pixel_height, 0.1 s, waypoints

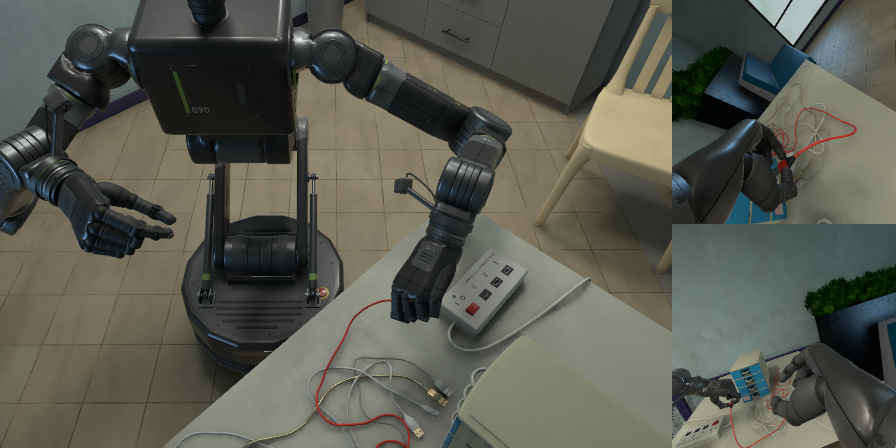R -227 511 438, 89 46 1, 19 -33 -92, 13, tips 15 26 123, 16 64 125, 6 44 74, -10 40 66, -21 39 59. L 130 701 415, 12 97 -22, 70 8 71, 6, tips 18 -29 107, 18 -56 109, 6 -44 65, -10 -42 57, -22 -42 52. Camera 826, 0 76 65, 100 0 0

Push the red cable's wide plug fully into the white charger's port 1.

R173236306493501496490t501510498i501492498m500500499r500500499l500500499 L404307135498509501494t500498498i501504498m500501501r500501500l501501501
